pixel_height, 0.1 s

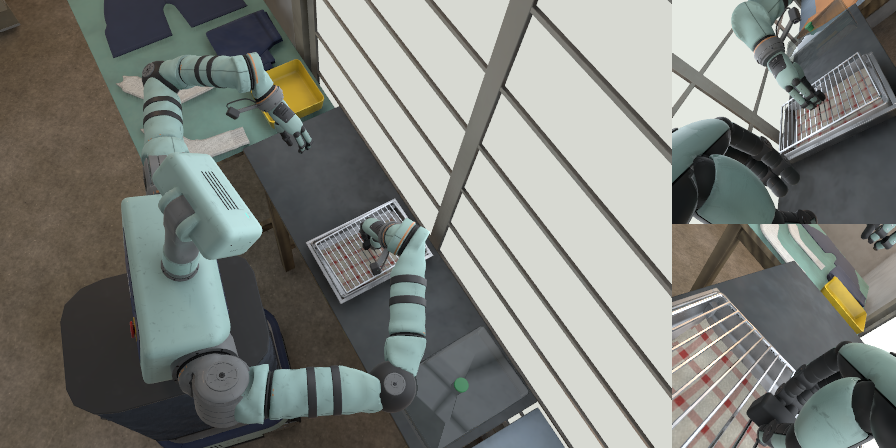R 75 1247 550, -2 100 -2, -54 0 84, 8, tips 12 31 104, 17 51 105, 5 51 105. L -100 1139 752, 12 99 -8, -82 15 56, 22, tips 13 -22 104, 18 -56 105, 3 -57 105. Base. Camera 1308, 0 90 43, 100 1 0

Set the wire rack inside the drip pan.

R370242062500500500492t504529485i500479490m500490495 L295144169500500500501t500500500i500500500m500500500
